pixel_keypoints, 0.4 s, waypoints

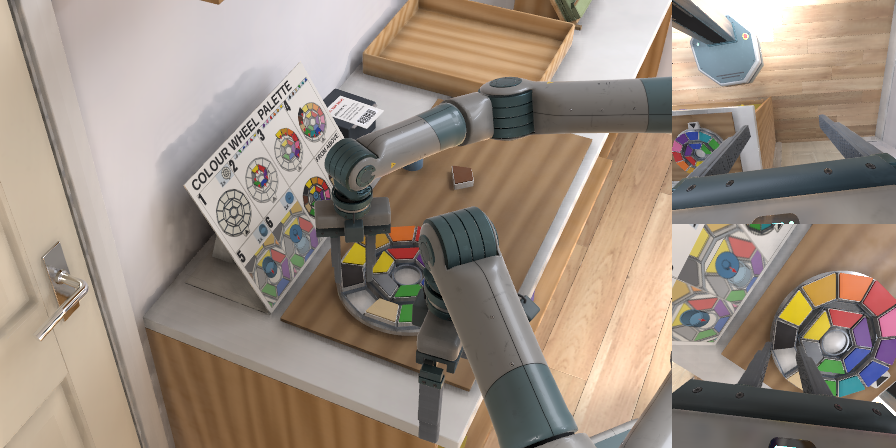R 32 91 1709, 2 73 68, 100 -6 2, 45. L 140 210 1188, 3 73 68, -38 64 -67, 128. Base. Camera 1302, -3 -73 -68

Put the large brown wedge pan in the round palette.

R539460523518533522560530522 L613652500 B500500500
